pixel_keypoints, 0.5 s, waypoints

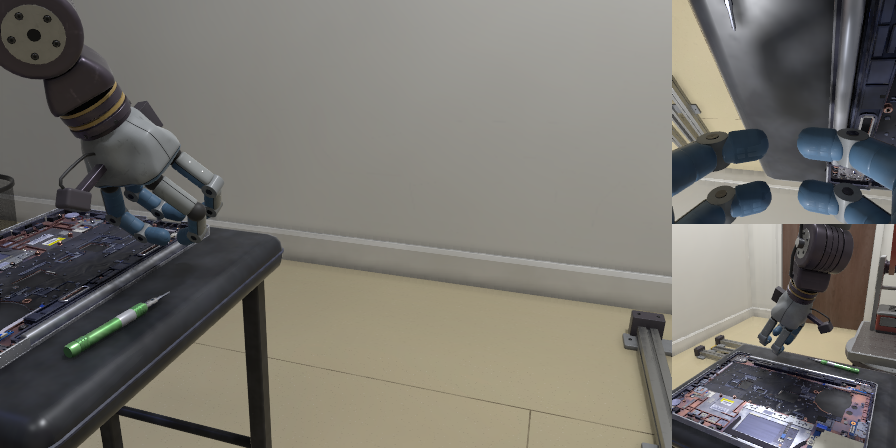R -164 7 661, 35 69 63, -88 2 47, 16, tips 18 -16 130, 18 16 130, -18 16 131, -18 -16 131. Camera 751, 0 -94 -34

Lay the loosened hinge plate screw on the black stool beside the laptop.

R325337681367474636340475631t500499500i500500500m500501500r500499500
